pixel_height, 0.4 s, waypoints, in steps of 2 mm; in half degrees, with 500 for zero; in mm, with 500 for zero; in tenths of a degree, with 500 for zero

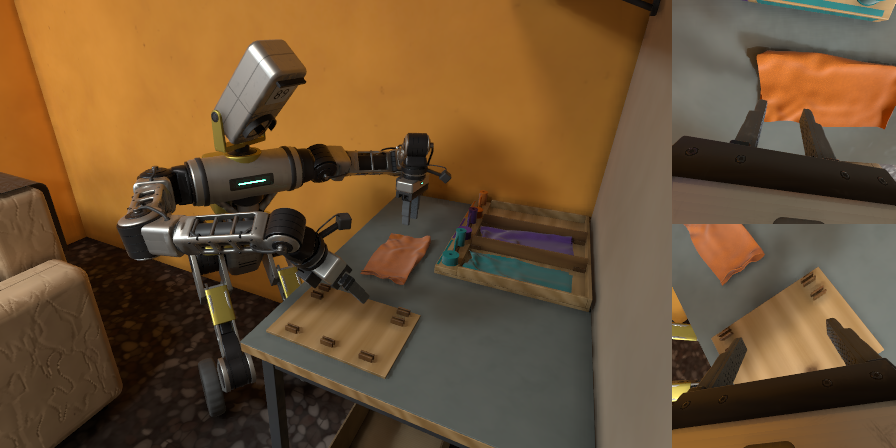R 12 472 693, 47 79 40, 64 0 -77, 100. L 206 494 1056, -1 100 -1, -56 -2 -83, 42. Base. Camera 1321, 0 44 90, 100 1 0

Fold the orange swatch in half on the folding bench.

R343283425 L411218405498507502500 B500500500
